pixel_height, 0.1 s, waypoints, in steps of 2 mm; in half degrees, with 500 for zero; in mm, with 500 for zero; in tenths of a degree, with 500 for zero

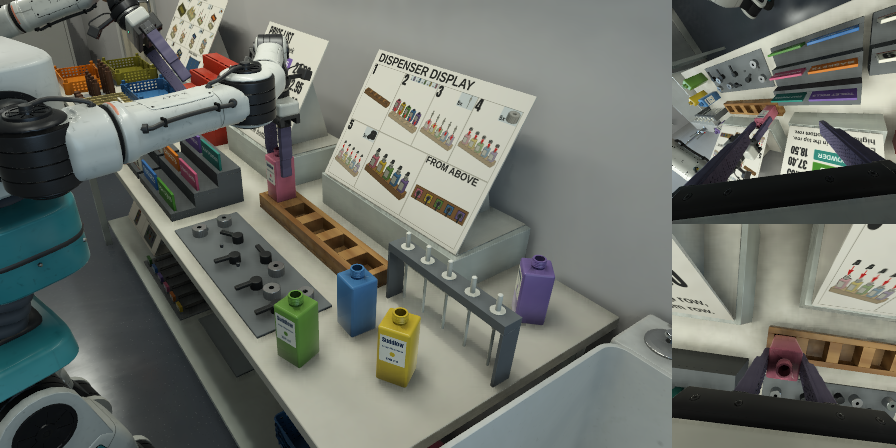R -130 514 1119, 1 100 0, 55 0 -83, 49. L -356 355 1237, 59 77 -22, -32 48 81, 128. Base. Camera 1445, 0 51 86, 100 0 0

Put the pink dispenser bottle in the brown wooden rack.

R279170460500500500490 L181082545 B500500500
